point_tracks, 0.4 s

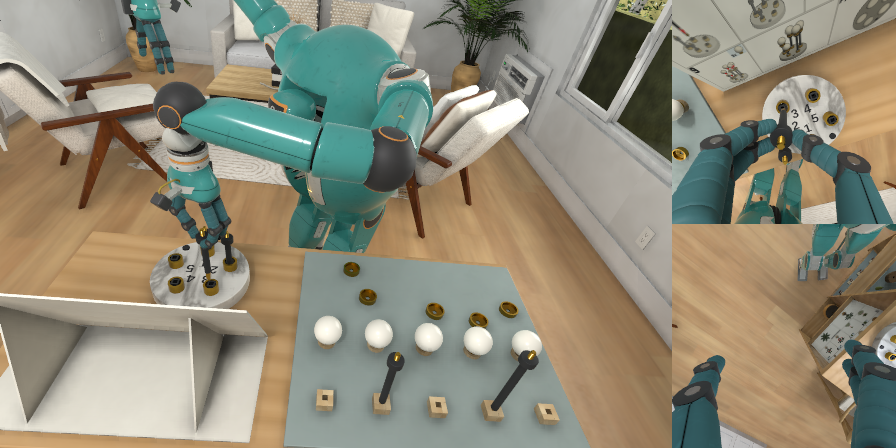R -454 -412 968, -10 78 62, 65 52 -55, 126, tips 0 -75 146, 12 74 147, -12 74 147. L -241 19 696, -9 78 62, -90 -33 28, 15, tips 0 16 144, 12 -16 146, -12 -16 146. Base. Camera 646, 10 -78 -62
0: (142.7, 2.9, 0.894)
1: (141.6, 49.5, 1.009)
2: (164.7, 66.1, 0.928)
3: (0.000, -0.075, 0.146)
4: (0.012, 0.074, 0.147)
5: (-0.012, 0.074, 0.147)
10: (191.3, 176.3, 0.622)
11: (192.6, 230.4, 0.701)
12: (208.2, 236.9, 0.691)
13: (0.000, 0.016, 0.144)
14: (0.012, -0.016, 0.146)
15: (-0.012, -0.016, 0.146)
base: (0.000, 0.000, 0.000)

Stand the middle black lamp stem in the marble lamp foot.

0: (142.6, 3.0, 0.894)
1: (141.6, 49.5, 1.009)
2: (164.6, 66.1, 0.928)
10: (191.9, 178.4, 0.626)
11: (196.5, 233.6, 0.702)
12: (205.7, 237.4, 0.697)
13: (0.000, 0.002, 0.139)
14: (0.012, -0.005, 0.142)
15: (-0.012, -0.006, 0.142)
